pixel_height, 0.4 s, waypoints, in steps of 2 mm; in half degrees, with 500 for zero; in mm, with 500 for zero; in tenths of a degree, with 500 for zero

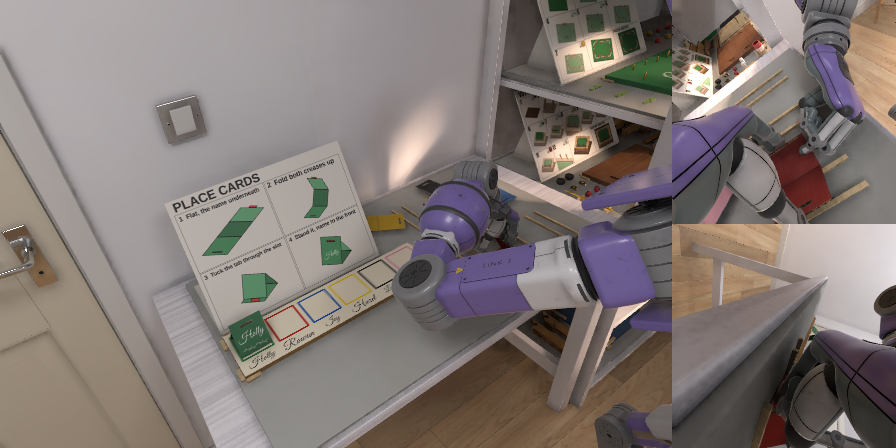R 351 711 788, -63 36 69, -72 7 -69, 0, tips 22 44 81, 17 48 124, 6 44 74, -10 40 66. L 303 668 791, -13 99 -8, -83 -15 -54, 95, tips 15 8 124, 21 -100 126, 4 -103 126, -12 -103 122. Base. Camera 1531, -5 58 81, 100 9 0

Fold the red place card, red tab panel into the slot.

R514262409500500499500t500500500i501496499m500500501r500500500 L494250428507500488501t500501500i500493497m500500500r500500500 B499500500
